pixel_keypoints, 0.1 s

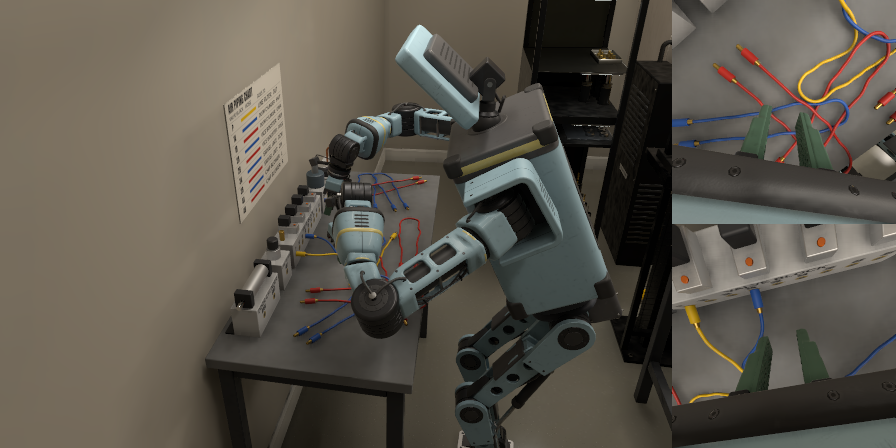R -21 -48 1734, -22 83 52, 22 -48 85, 28. L 30 85 1461, -9 72 68, 89 -25 38, 28. Base. Camera 916, -4 -88 -48

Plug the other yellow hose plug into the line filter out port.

R508408527499462526502452526 L523489534527532532511537537 B500500500
